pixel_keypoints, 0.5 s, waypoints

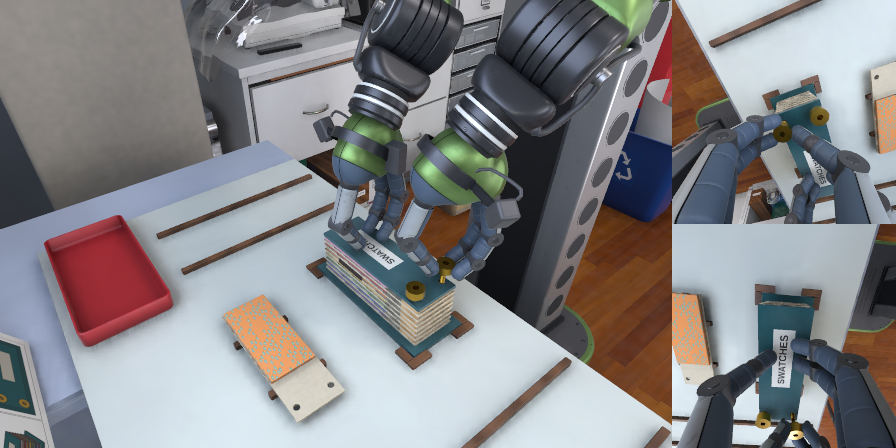R 39 11 571, 3 80 60, 69 -45 57, 15, tips 0 -16 144, 12 16 146, -12 16 146. L 118 41 505, 3 80 60, -98 14 -14, 10, tips 0 15 144, 12 -12 147, -12 -13 146. Base. Camera 446, -3 -80 -60

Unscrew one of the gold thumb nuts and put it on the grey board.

R531383505520525502540503507t500499500i500501501m500501500 L622397487598547490615543488t500495498i500505499m500504499 B500500500
